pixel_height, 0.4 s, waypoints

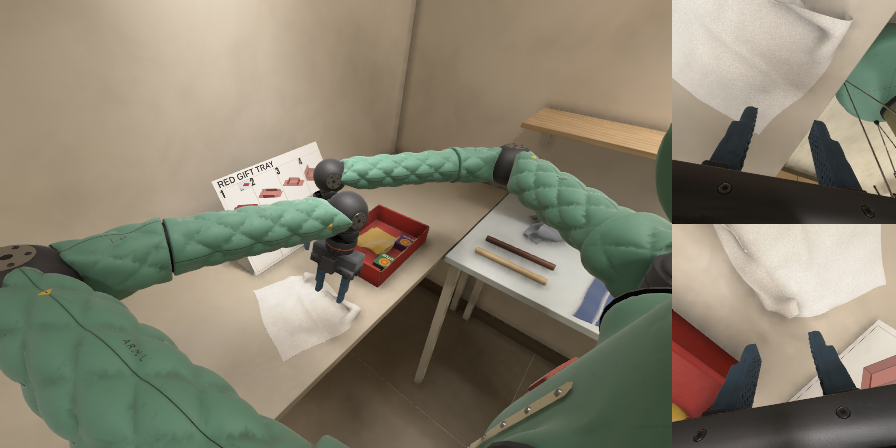R -37 586 723, -17 98 -14, -92 -21 -34, 46. L 4 573 535, -15 98 -15, 84 5 -54, 49. Base. Camera 701, 2 58 82, 100 -3 0

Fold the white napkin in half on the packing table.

R320238132500532491500 L305293150508505491499 B500500500
